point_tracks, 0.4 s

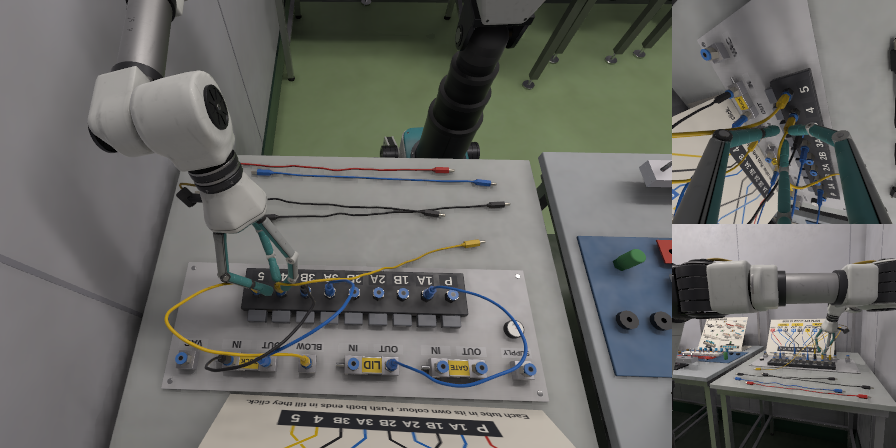R -96 94 576, 22 73 64, 77 -54 35, 15, tips 0 -14 200, 12 7 199, -12 7 200. Base. Camera 654, -1 -43 -90
0: (246.1, 227.6, 0.499)
1: (265.7, 288.8, 0.570)
2: (283.8, 275.8, 0.582)
3: (0.000, -0.014, 0.200)
4: (0.012, 0.007, 0.199)
5: (-0.012, 0.007, 0.200)
base: (0.000, 0.000, 0.000)

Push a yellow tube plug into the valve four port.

0: (246.1, 227.7, 0.499)
1: (268.9, 286.6, 0.572)
2: (280.9, 278.0, 0.580)
3: (0.000, -0.005, 0.200)
4: (0.012, 0.007, 0.200)
5: (-0.003, 0.002, 0.200)
